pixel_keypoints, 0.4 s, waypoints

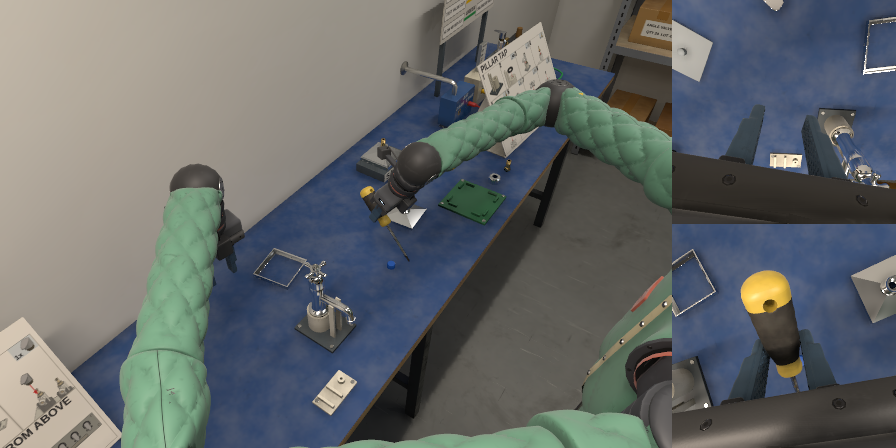R 104 -27 1198, -31 45 84, 70 -49 52, 31. L -224 95 995, 4 73 68, 73 -49 48, 38. Base. Camera 965, -3 -73 -68

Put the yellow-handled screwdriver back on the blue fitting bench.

R556440516538485523545482508 L345525510373576510348601508
